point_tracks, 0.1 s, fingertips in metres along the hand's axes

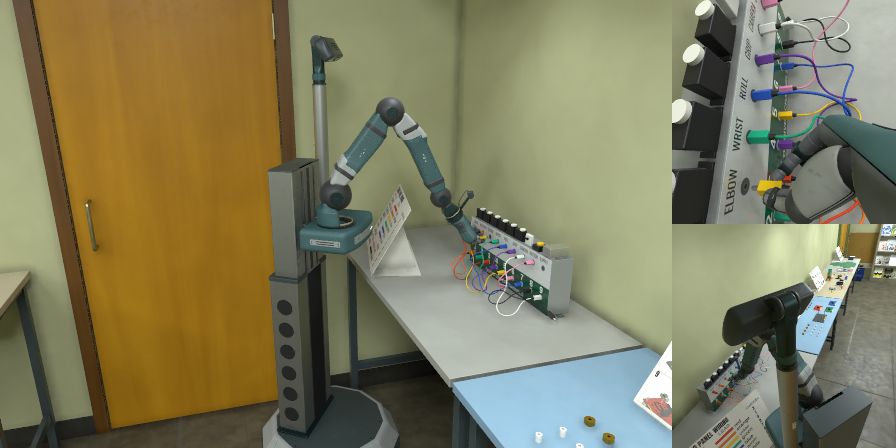R 540 53 2000, 69 26 68, 11 88 -45, 2, tips 15 34 124, 18 55 125, 6 46 62. Base. Camera 812, -3 -95 -30
0: (463.2, 228.9, 1.919)
1: (479.4, 234.6, 2.005)
2: (480.8, 239.8, 1.995)
3 thumb: (0.015, 0.034, 0.124)
4 index: (0.018, 0.055, 0.125)
5 middle: (0.006, 0.046, 0.062)
base: (0.000, 0.000, 0.000)

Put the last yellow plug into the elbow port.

0: (463.1, 229.1, 1.919)
1: (479.6, 234.7, 2.005)
2: (480.9, 239.6, 1.996)
3 thumb: (0.017, 0.049, 0.119)
4 index: (0.019, 0.039, 0.119)
